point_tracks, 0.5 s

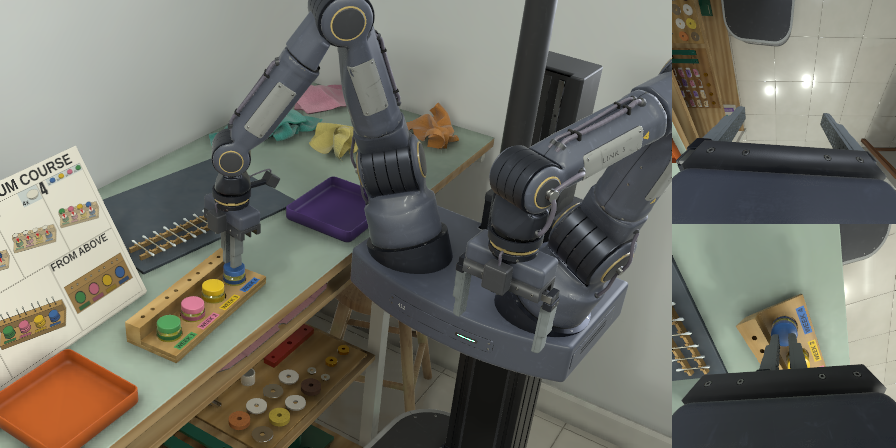R -196 65 1627, -6 85 52, 69 41 -60, 12. L 222 135 1174, -5 85 52, 79 35 -50, 110. Base. Camera 977, 5 -85 -52
0: (230.8, 202.1, 1.565)
1: (226.0, 253.5, 1.636)
2: (236.6, 260.9, 1.617)
10: (511.7, 248.8, 1.111)
11: (541.2, 342.7, 1.141)
12: (456.7, 303.4, 1.206)
base: (0.000, 0.000, 0.000)

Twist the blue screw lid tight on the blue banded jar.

0: (230.2, 202.4, 1.564)
1: (222.2, 258.1, 1.622)
2: (239.4, 256.8, 1.629)
10: (511.8, 248.8, 1.111)
11: (541.3, 342.7, 1.141)
12: (456.8, 303.4, 1.206)
